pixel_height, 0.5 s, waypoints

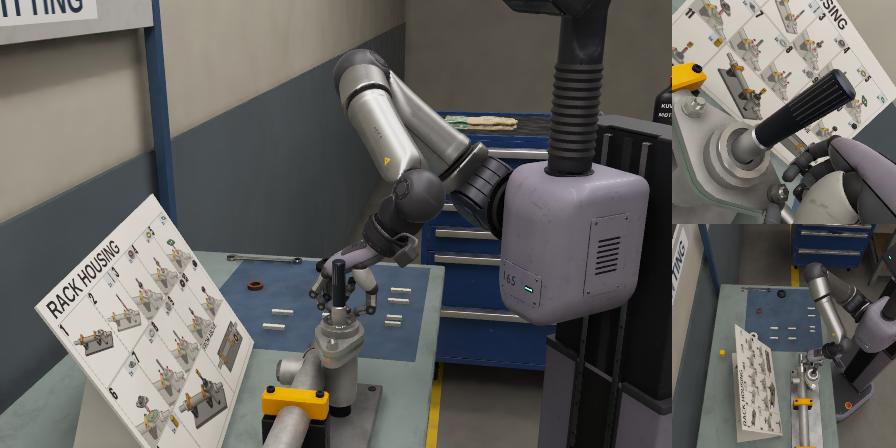R 9 435 906, 0 100 0, -97 0 24, 15, tips 14 20 90, 14 59 91, 6 36 62, -9 33 55. Base. Camera 572, 0 31 95, 100 1 0

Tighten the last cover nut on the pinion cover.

R343315136500427501501t500500500i500500500m500500500r500500499 B500500500
